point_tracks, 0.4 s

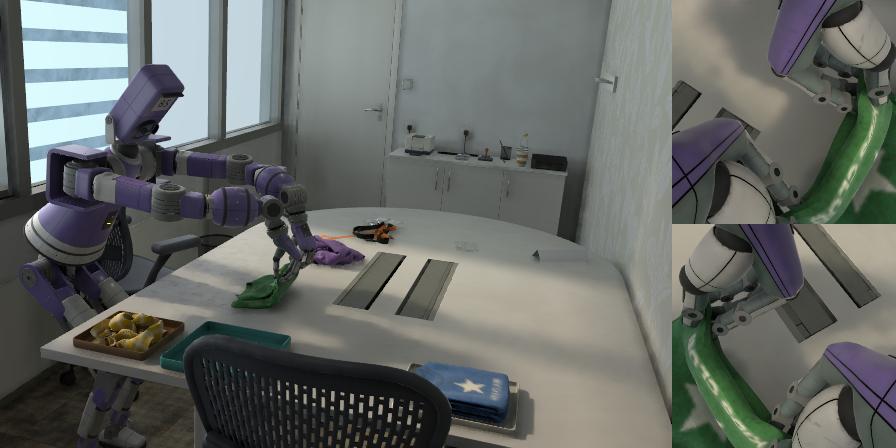R -168 159 2056, -36 91 21, 92 32 22, 3, tips 17 34 125, 23 53 126, 4 53 125, -13 48 122. L -129 132 2170, -29 85 44, -69 -50 53, 3, tips 16 -32 126, 27 -48 125, 4 -52 126, -12 -47 122. Base. Camera 782, 6 -96 -26
0: (293.7, 239.7, 2.032)
1: (276.3, 274.1, 2.054)
2: (283.6, 276.4, 2.059)
3: (0.017, 0.034, 0.125)
4: (0.023, 0.053, 0.126)
5: (0.004, 0.053, 0.125)
6: (-0.013, 0.048, 0.122)
10: (304.8, 232.4, 2.118)
11: (292.4, 262.1, 2.176)
12: (297.1, 265.9, 2.164)
13: (0.016, -0.032, 0.126)
14: (0.027, -0.048, 0.125)
15: (0.004, -0.052, 0.126)
16: (-0.012, -0.047, 0.122)
base: (0.000, 0.000, 0.000)

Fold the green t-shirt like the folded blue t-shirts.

0: (294.5, 240.7, 2.030)
1: (277.8, 275.5, 2.052)
2: (284.0, 277.4, 2.057)
3: (0.017, 0.051, 0.119)
4: (0.021, 0.046, 0.123)
5: (0.004, 0.053, 0.124)
6: (-0.013, 0.054, 0.122)
10: (305.1, 233.0, 2.119)
11: (293.4, 263.1, 2.176)
12: (297.5, 266.4, 2.166)
13: (0.017, -0.053, 0.119)
14: (0.021, -0.042, 0.122)
15: (0.004, -0.051, 0.124)
16: (-0.013, -0.053, 0.123)
